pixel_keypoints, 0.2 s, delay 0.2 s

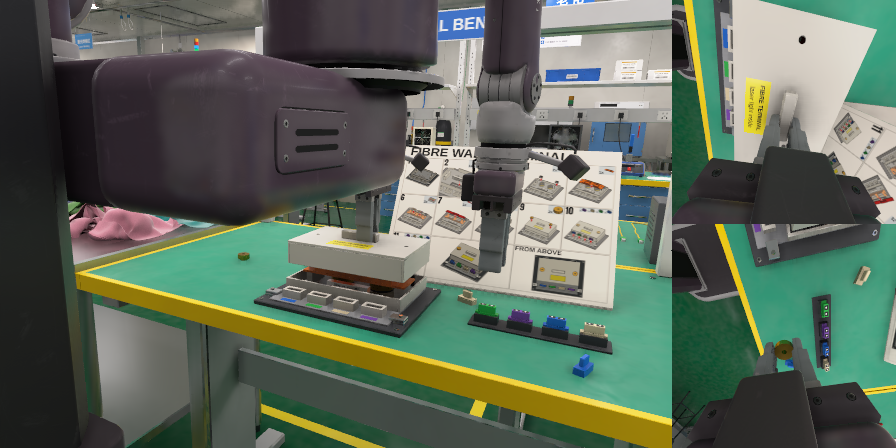R 213 48 638, -2 98 21, 47 -18 86, 25. L 56 17 840, -2 98 21, 46 -18 87, 16. Base. Camera 308, 2 -98 -21

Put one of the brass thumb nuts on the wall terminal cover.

R663420499652556506656547493 L532413500531512492527515509 B500500500
